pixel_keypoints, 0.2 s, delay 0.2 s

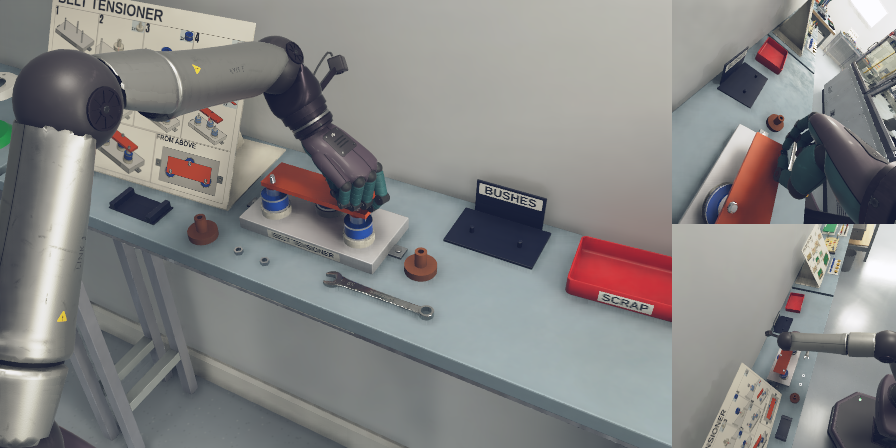R 31 -23 1087, 6 76 64, 80 35 -48, 2, tips 17 35 106, 18 58 109, 6 45 62, -10 43 56, -22 42 51. Base. Camera 1641, -6 -77 -64

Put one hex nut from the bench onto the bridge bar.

R517369499510474493530471504t500495501i500505499m500500502r500499500l501499501 B500500500
